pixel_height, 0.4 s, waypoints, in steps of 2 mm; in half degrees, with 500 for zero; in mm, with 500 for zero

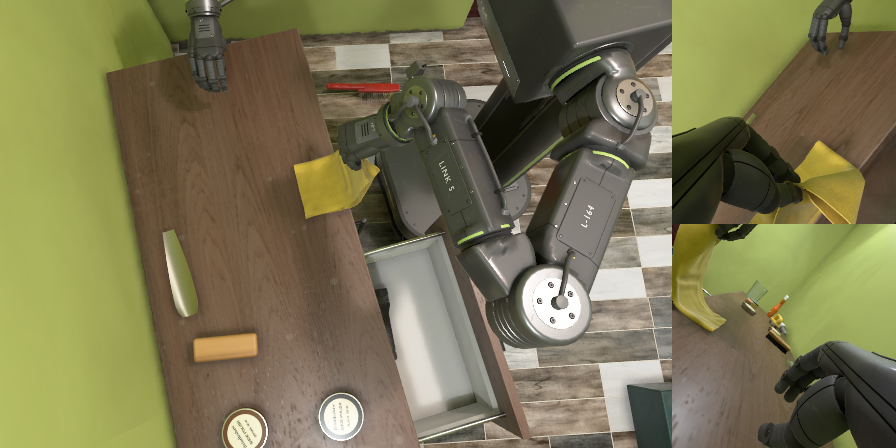R -214 852 477, 5 88 -48, 9 -48 -87, 30, tips 13 18 105, 17 61 105, 4 60 105, -11 61 102, -23 63 92. L 44 765 303, 3 100 0, 100 -3 7, 0, tips 12 -31 105, 17 -42 105, 3 -40 106, -11 -38 102, -23 -40 92. Camera 1719, 1 98 22, 100 -1 0

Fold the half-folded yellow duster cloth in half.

R221080433501501500501t500500500i500500500m500500500r500500500l501500500 L355151471t502481493i500509496m501505497r500499500l500499500
